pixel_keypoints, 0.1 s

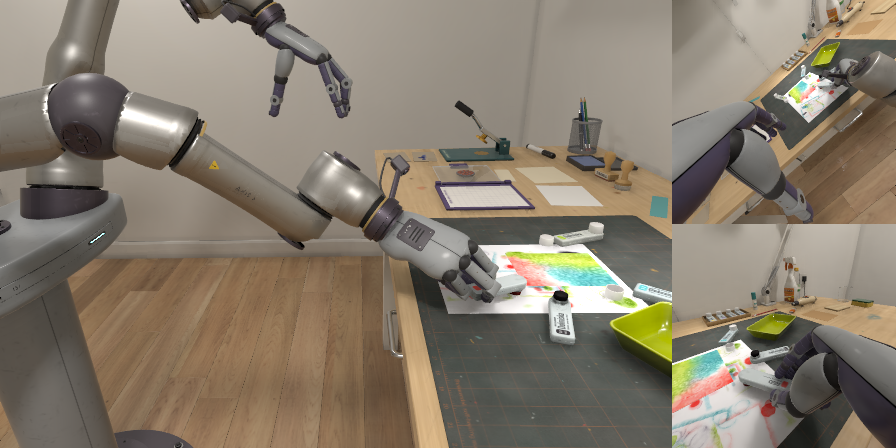R 199 84 638, 63 61 49, 49 18 -85, 19, tips 17 32 136, 24 65 137, 5 71 138, -11 27 76. L -50 -207 820, 3 92 39, -98 -4 18, 106, tips 17 12 136, 28 -115 137, 6 -116 138, -18 -116 134. Camera 1130, -3 -92 -39

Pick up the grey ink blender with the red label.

R582512503620588491632596511t500509499i500499499m500494498r500500496 L467221500
